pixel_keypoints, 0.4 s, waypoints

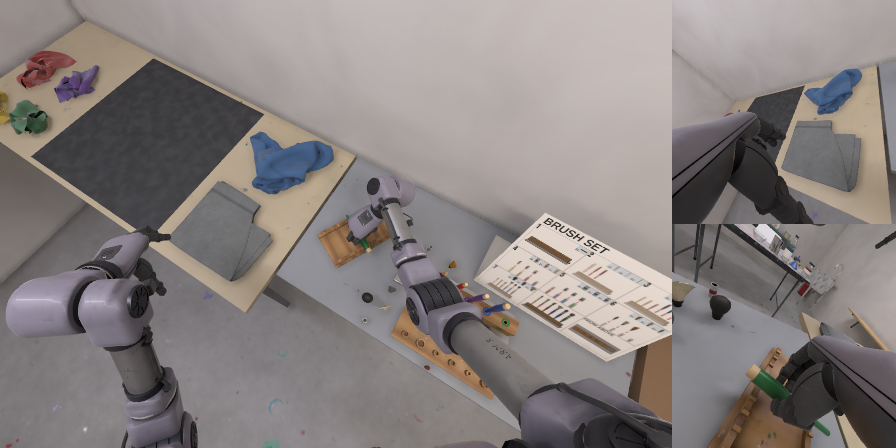R 83 44 898, -1 36 93, -86 47 -19, 15, tips 15 32 124, 22 63 125, 5 61 125, -12 41 57, -28 39 52. L -368 82 575, 0 38 93, 23 90 -37, 96, tips 15 12 123, 26 -105 124, 5 -106 125, -16 -106 122, -40 -102 103. Base. Head -14 68. Camera 1685, 0 -38 -93

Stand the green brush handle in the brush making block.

R528498493527516492522520495t502519493i499490497m500490496r500500500l500500500 L284530502 B500500500
